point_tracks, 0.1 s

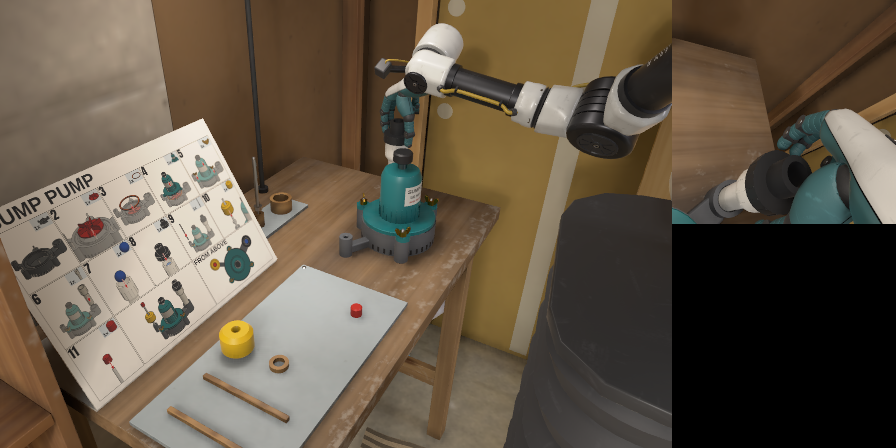R 132 -192 1130, 1 85 52, -38 -48 79, 70, tips 15 4 124, 24 89 125, 6 89 125, -10 40 66, -21 39 60. Base. Camera 1410, 0 -85 -52
0: (400.3, 76.3, 1.068)
1: (407.5, 140.2, 1.095)
2: (387.6, 125.4, 1.166)
3: (0.015, 0.004, 0.124)
4: (0.024, 0.089, 0.125)
5: (0.006, 0.089, 0.125)
6: (-0.010, 0.040, 0.066)
7: (-0.021, 0.039, 0.060)
base: (0.000, 0.000, 0.000)

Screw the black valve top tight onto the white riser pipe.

0: (400.6, 76.0, 1.066)
1: (414.3, 137.9, 1.103)
2: (380.5, 126.9, 1.156)
3: (0.015, 0.004, 0.125)
